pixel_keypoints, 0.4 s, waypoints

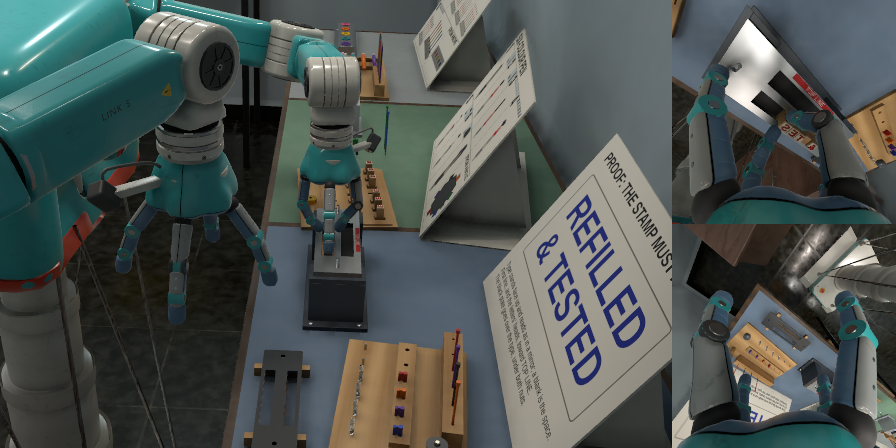R -138 44 781, -5 87 49, 9 -49 87, 126, tips 0 -73 123, 72 0 123, 0 72 123, -72 0 123. L -10 0 1169, -2 90 43, 100 2 0, 13, tips 0 13 123, 76 0 122, 0 -14 123, -76 0 121. Base. Camera 678, 5 -87 -49

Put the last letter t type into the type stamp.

R355400500 L494366498506482498480481498t500502500i516500490m500500500r484500490 B500500500
